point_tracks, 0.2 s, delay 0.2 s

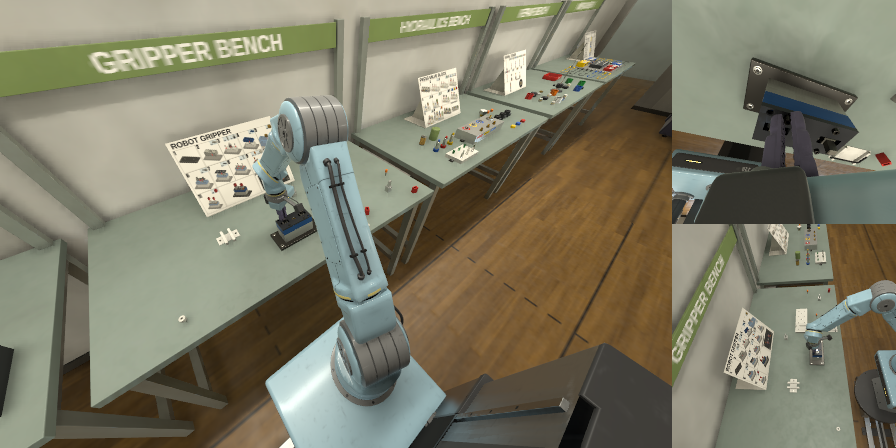R -193 -28 804, 0 69 73, 34 -68 64, 8. Base. Camera 664, 0 -68 -73
0: (274.4, 188.4, 0.717)
1: (279.2, 217.7, 0.795)
2: (283.1, 212.6, 0.813)
base: (0.000, 0.000, 0.000)

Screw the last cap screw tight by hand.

0: (273.9, 188.1, 0.718)
1: (277.9, 215.3, 0.803)
2: (283.4, 214.2, 0.807)
